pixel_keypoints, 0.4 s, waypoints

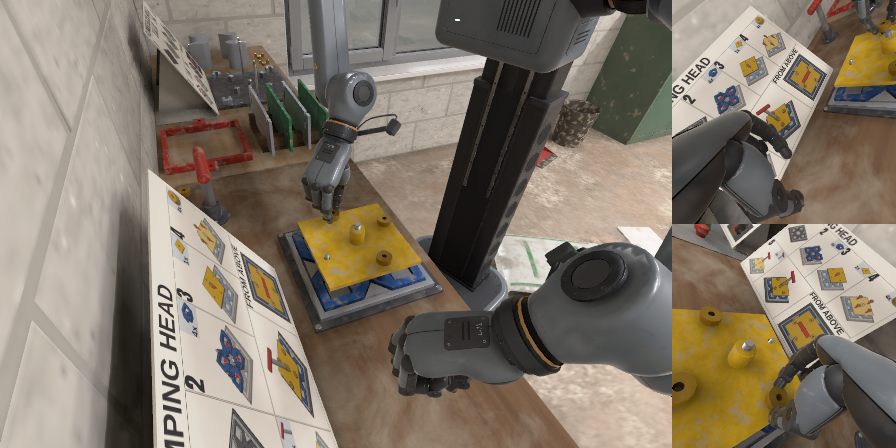R -11 -25 719, -1 76 65, -50 56 -66, 10, tips 15 27 124, 25 63 125, 6 45 64, -14 42 57. L 104 174 425, -2 75 66, 97 17 -16, 24, tips 17 -19 124, 26 -74 125, 6 -44 75, -13 -41 66. Camera 1324, 2 -75 -66

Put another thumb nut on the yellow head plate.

R495399500499478489490481511t506519495i499485495m500499501r500500500 L613634498611732498569717499t500500500i500500500m500500500r500500500
